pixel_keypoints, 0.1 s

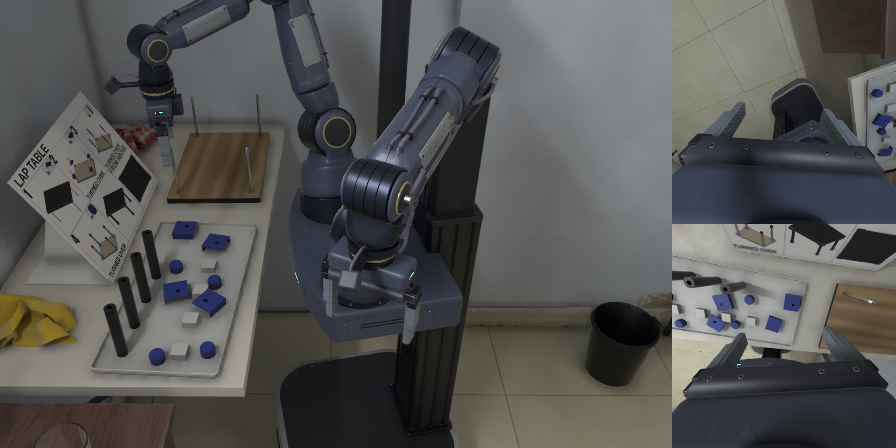R -362 -165 1353, 0 81 59, -20 -58 79, 110. L 47 139 913, 0 81 59, -89 -27 36, 110. Base. Camera 918, 0 -81 -59

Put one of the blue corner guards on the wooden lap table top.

R324314502336412505333370500 L534546500
